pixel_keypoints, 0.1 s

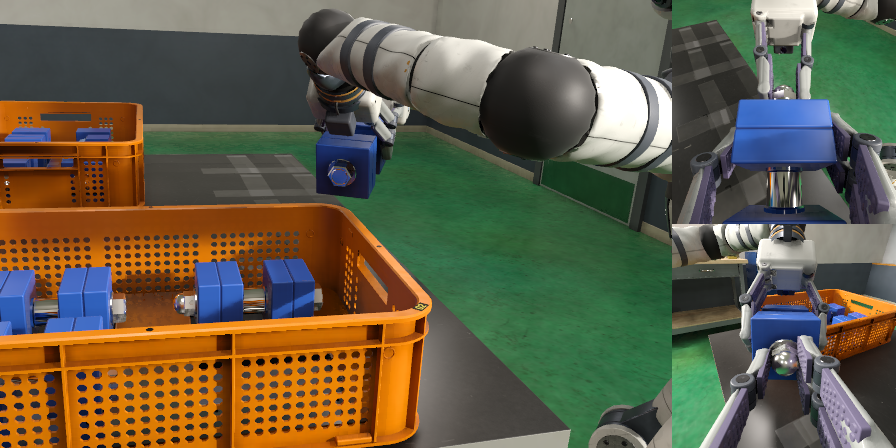R 47 -139 1005, -24 47 -85, -97 -14 20, 24. L 32 -119 950, 17 33 93, 97 12 -21, 69. Camera 363, 5 -95 -30

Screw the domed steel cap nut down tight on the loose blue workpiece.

R546319500537358502524357498 L510303499550373500495365498
